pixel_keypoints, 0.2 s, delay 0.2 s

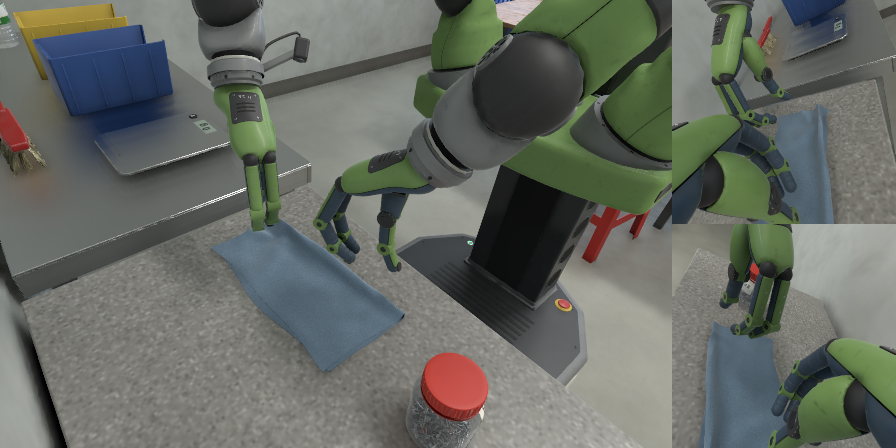R -99 -25 574, -5 75 66, 22 65 -73, 37, tips 15 15 147, 23 67 144, 6 66 144. L 44 36 510, -3 78 62, 94 24 -26, 37, tips 15 -15 147, 23 -66 144, 6 -67 144. Camera 1238, 4 -77 -64

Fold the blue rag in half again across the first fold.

R411380465406481467429521476t500499500m500500500 L518417527533563501497527538t500500499i500500501m500499499
